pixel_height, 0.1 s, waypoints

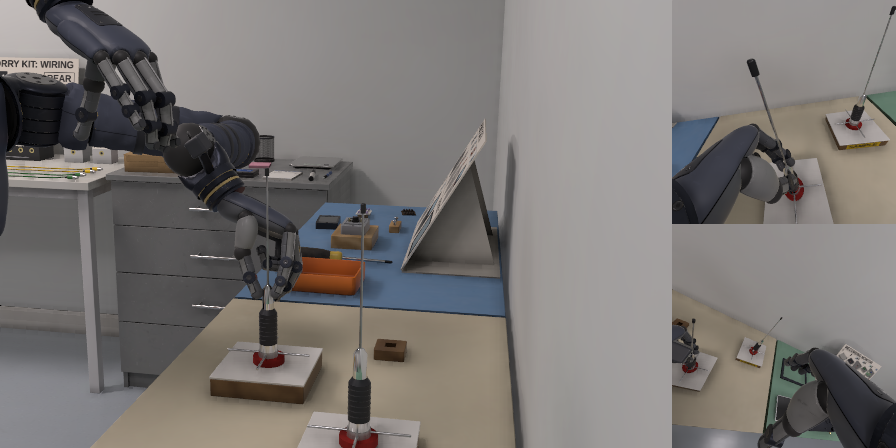R -221 102 836, 0 100 0, 89 0 -45, 96, tips 15 -12 123, 21 106 124, 4 106 125, -13 107 122, -28 104 102. L -84 322 993, 4 90 -43, -99 0 -10, 9, tips 15 -32 124, 24 -56 126, 6 -56 127, -10 -40 66, -21 -39 60. Camera 450, 0 23 97, 100 -1 0

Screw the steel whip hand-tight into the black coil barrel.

R123132348 L268288128501530501491t502474491i498510495m499512493r500500498l500500497
